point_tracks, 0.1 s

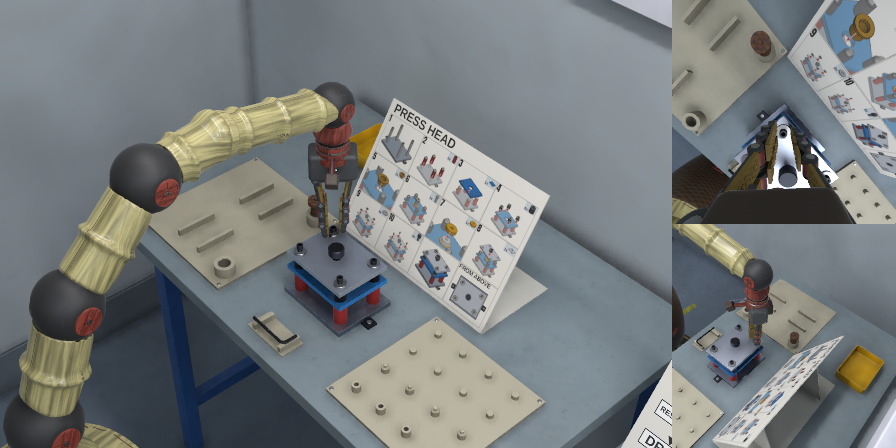R -4 -3 2062, 1 76 65, 100 -2 1, 21. Base. Camera 1470, -1 -76 -65
0: (332.1, 173.2, 1.984)
1: (322.3, 221.8, 2.062)
2: (343.2, 221.3, 2.062)
base: (0.000, 0.000, 0.000)

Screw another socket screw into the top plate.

0: (331.7, 172.9, 1.984)
1: (323.4, 224.8, 2.054)
2: (341.5, 217.9, 2.070)
